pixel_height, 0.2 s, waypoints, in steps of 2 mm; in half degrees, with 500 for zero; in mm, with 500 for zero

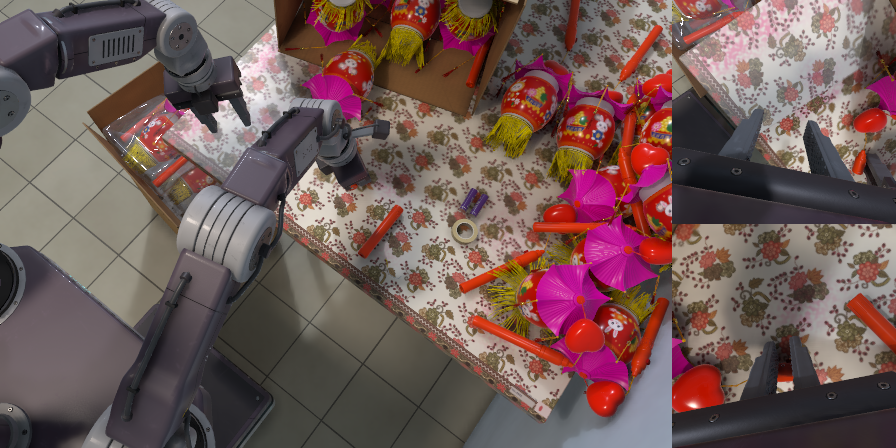R 77 975 466, 32 94 13, 37 1 -93, 17. L -160 895 526, 19 98 3, 97 -19 13, 50. Camera 1742, 3 94 35, 100 -3 0

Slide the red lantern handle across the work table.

R350177383498515505500 L228120424
